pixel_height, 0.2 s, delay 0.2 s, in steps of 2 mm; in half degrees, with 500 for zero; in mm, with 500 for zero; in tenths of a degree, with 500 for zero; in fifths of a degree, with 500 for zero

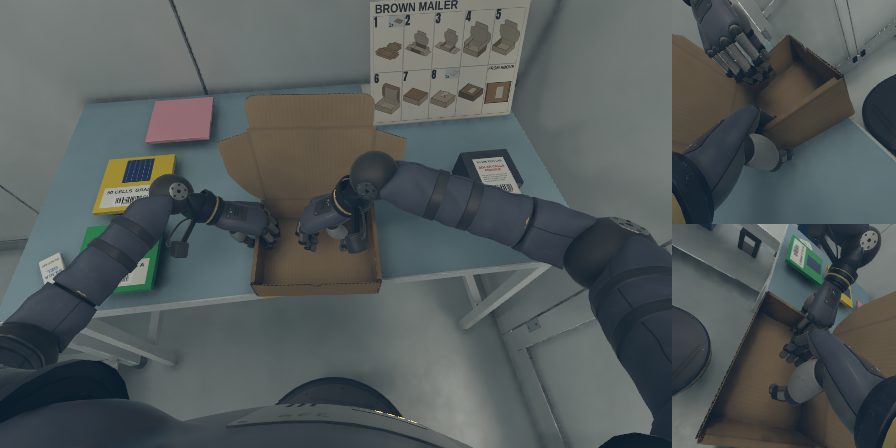R -18 586 311, 16 99 -2, -98 16 14, 44, tips 15 17 125, 21 76 125, 4 76 126, -13 76 121, -27 77 109. L -166 658 349, 12 99 1, -99 12 -6, 5, tips 15 -39 123, 21 -59 124, 4 -59 124, -13 -61 121, -27 -62 109. Base. Head 7 58. Camera 1475, 0 85 52, 100 0 0

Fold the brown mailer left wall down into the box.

R288253460501517506487t500507500i500492500m500493500r500494500l500496500 L261245407500500500495t499492498i500501500m500504499r500500500l500502499 B500500500
